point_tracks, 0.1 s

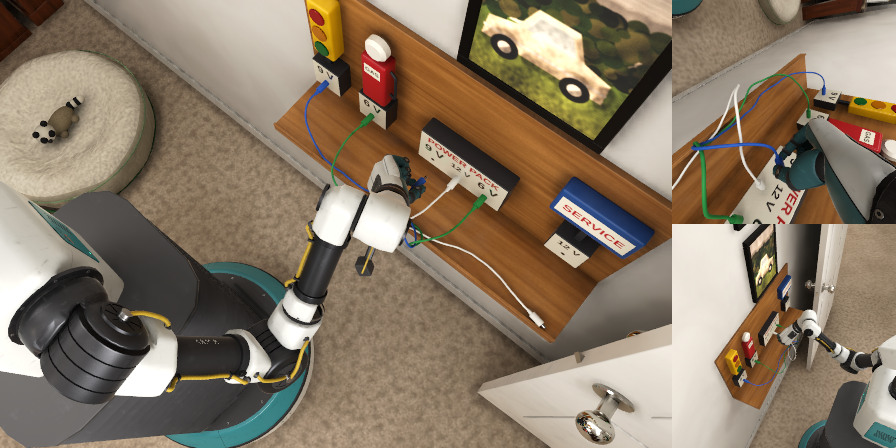R 142 -69 1032, 73 -11 68, -61 -55 57, 0, tips 15 36 125, 16 59 126, 7 45 63, -10 43 56, -22 41 51. Base. Camera 1105, -7 -32 -95
0: (367.9, 189.6, 0.951)
1: (417.8, 187.6, 1.026)
2: (410.0, 181.8, 1.038)
3: (0.015, 0.036, 0.125)
4: (0.016, 0.059, 0.126)
5: (0.007, 0.045, 0.063)
6: (-0.010, 0.043, 0.056)
7: (-0.022, 0.041, 0.051)
base: (0.000, 0.000, 0.000)

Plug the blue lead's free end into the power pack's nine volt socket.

0: (372.5, 182.1, 0.972)
1: (419.5, 179.1, 1.050)
2: (411.4, 174.1, 1.061)
3: (0.017, 0.049, 0.121)
4: (0.018, 0.046, 0.122)
6: (-0.010, 0.043, 0.057)
7: (-0.021, 0.041, 0.051)
